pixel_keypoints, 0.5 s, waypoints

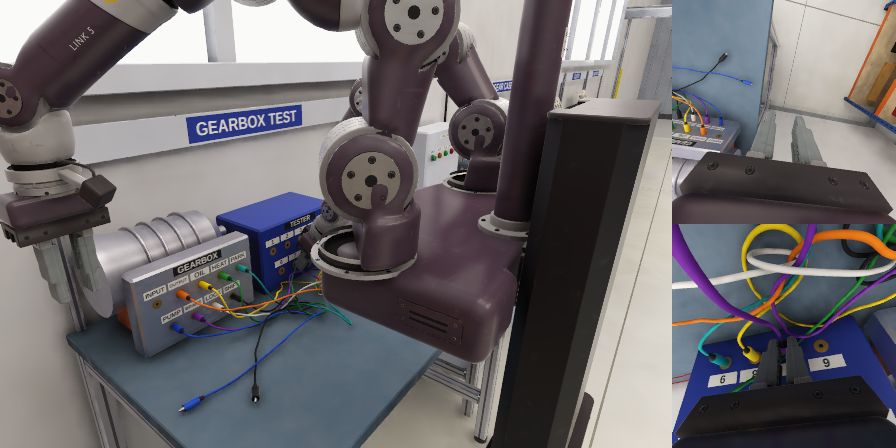R -89 107 1138, -42 64 64, -66 27 -70, 13. L -320 75 513, 1 93 36, -61 29 -74, 25. Base. Camera 1431, 0 -93 -36

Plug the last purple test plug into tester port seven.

R483516501469554498463558505 L215450500220601500259579500 B500500500
